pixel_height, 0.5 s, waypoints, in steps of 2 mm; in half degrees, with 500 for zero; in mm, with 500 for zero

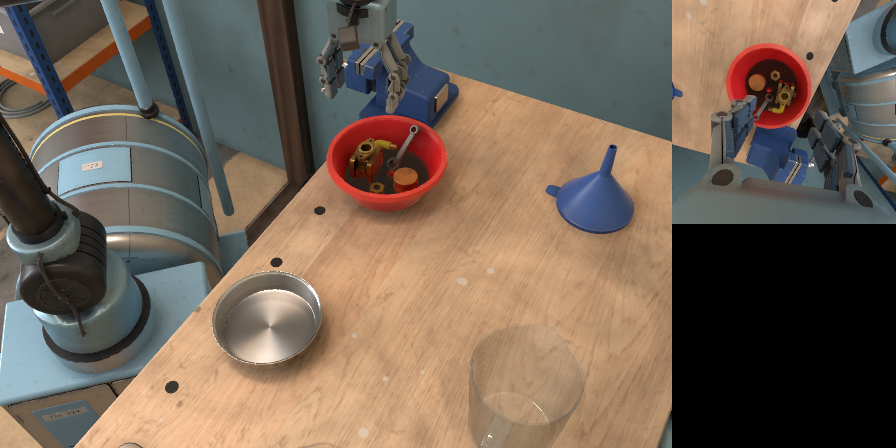R -1 640 810, 0 100 0, -91 0 42, 84. Camera 1701, -5 76 65, 100 7 0

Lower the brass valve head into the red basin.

R363086533500500501519
